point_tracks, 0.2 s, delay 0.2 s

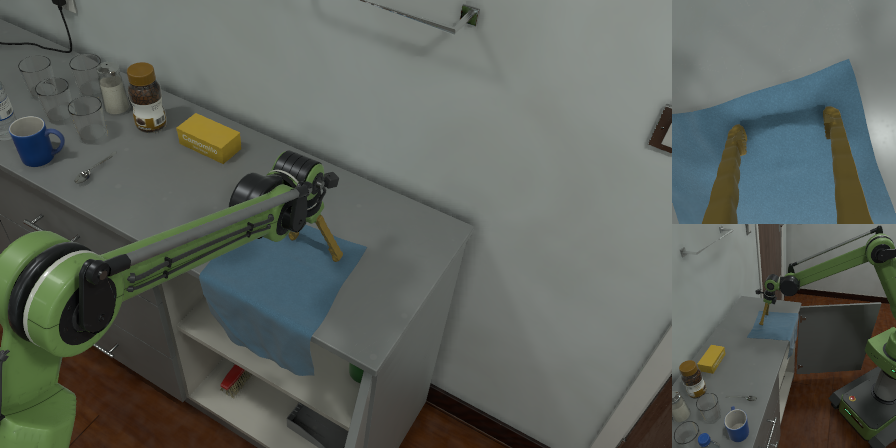R -44 44 1453, 10 52 85, 85 40 -35, 96. Camera 1893, 3 -69 -72
0: (306.8, 213.7, 1.351)
1: (292.3, 232.5, 1.473)
2: (337.2, 254.6, 1.433)

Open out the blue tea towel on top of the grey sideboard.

0: (326.1, 193.0, 1.395)
1: (310.8, 212.5, 1.517)
2: (354.9, 233.4, 1.477)
